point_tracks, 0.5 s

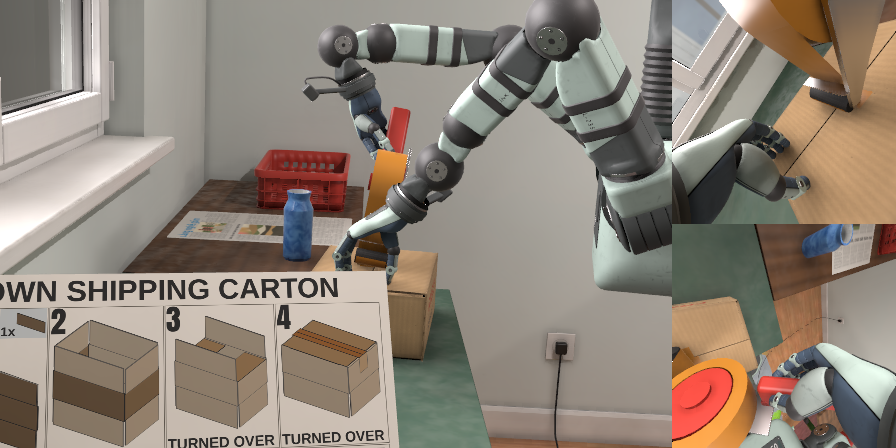R 85 -113 1680, 47 78 -41, 9 42 90, 15, tips 5 24 103, 19 50 105, 5 53 106, -10 57 103. L 49 77 1501, -5 97 22, 97 10 -23, 45, tips 13 -11 104, 17 -68 105, 4 -70 105, -11 -71 102. Base. Camera 1274, 4 -98 -22
0: (351.6, 103.6, 1.729)
1: (385.0, 150.7, 1.664)
2: (386.0, 160.7, 1.696)
3: (0.005, 0.024, 0.103)
4: (0.019, 0.050, 0.105)
5: (0.005, 0.053, 0.106)
6: (-0.010, 0.057, 0.103)
10: (371.9, 196.2, 1.474)
11: (388.6, 276.8, 1.493)
12: (346.2, 271.9, 1.508)
13: (0.013, -0.011, 0.104)
14: (0.017, -0.068, 0.105)
15: (0.004, -0.070, 0.105)
16: (-0.011, -0.071, 0.102)
base: (0.000, 0.000, 0.000)

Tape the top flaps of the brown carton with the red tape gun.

0: (354.3, 103.3, 1.737)
1: (387.8, 152.2, 1.678)
2: (388.4, 158.1, 1.697)
3: (0.016, 0.063, 0.081)
4: (0.017, 0.029, 0.094)
5: (0.004, 0.039, 0.099)
6: (-0.010, 0.045, 0.099)
10: (371.6, 198.4, 1.475)
11: (389.6, 279.0, 1.493)
12: (345.5, 274.2, 1.509)
13: (0.013, -0.009, 0.104)
14: (0.017, -0.070, 0.105)
16: (-0.011, -0.070, 0.102)
